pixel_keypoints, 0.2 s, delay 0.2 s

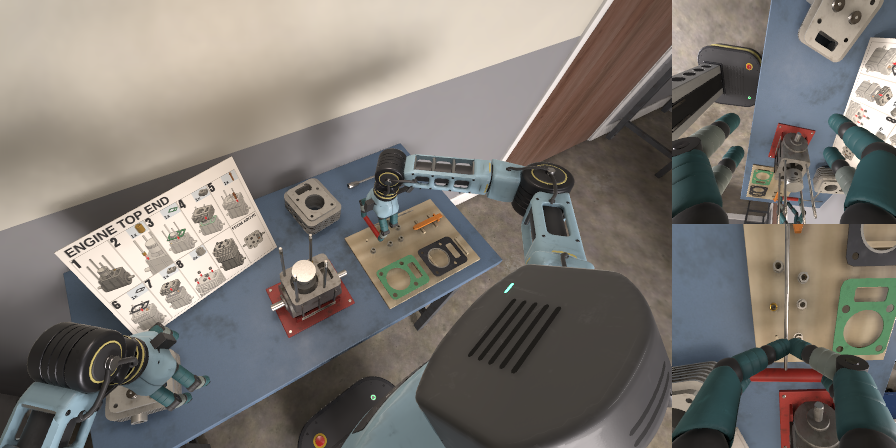R 115 -4 973, -4 55 84, 48 74 -46, 0, tips 19 0 127, 19 10 129, -19 45 131, -19 -42 131. L -265 238 591, 9 41 91, -68 -63 36, 82, tips 19 49 131, 19 -49 131, -19 -49 131, -19 49 131. Base. Camera 923, 6 -54 -84

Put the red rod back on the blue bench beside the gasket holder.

R525433606519467596523474597t500506497i500486492m500473497r500525496 L300703500326674502360748498t500500500i500500500m500500500r500500500 B500500500
